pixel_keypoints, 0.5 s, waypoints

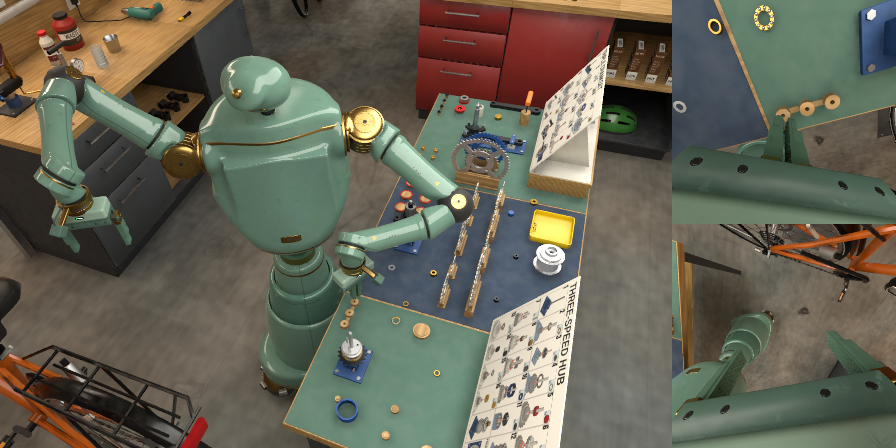R -545 43 1210, 8 68 73, -99 15 -3, 110. L 55 198 1491, 8 68 73, -79 49 -37, 5. Base. Camera 2143, -8 -68 -73

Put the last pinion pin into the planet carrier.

R244472500 L517584360518630369520623370 B500500500
